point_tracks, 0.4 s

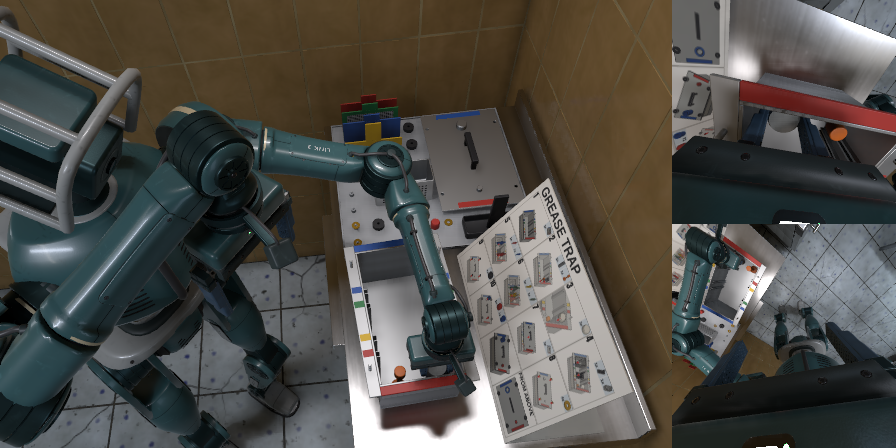R -97 53 676, 7 56 83, -57 70 -42, 110. L 190 272 1060, 8 56 83, -99 15 -1, 40. Base. Camera 1144, -7 -56 -83
0: (232.2, 209.2, 0.577)
1: (287.4, 228.9, 0.704)
2: (219.0, 308.0, 0.649)
10: (440.4, 342.5, 0.961)
11: (419.8, 369.0, 1.060)
12: (451.0, 364.0, 1.061)
base: (0.000, 0.000, 0.000)

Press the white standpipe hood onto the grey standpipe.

0: (233.6, 209.9, 0.577)
1: (288.5, 229.4, 0.704)
2: (220.2, 308.4, 0.649)
10: (440.6, 343.5, 0.965)
11: (430.1, 367.9, 1.065)
12: (440.8, 366.2, 1.065)
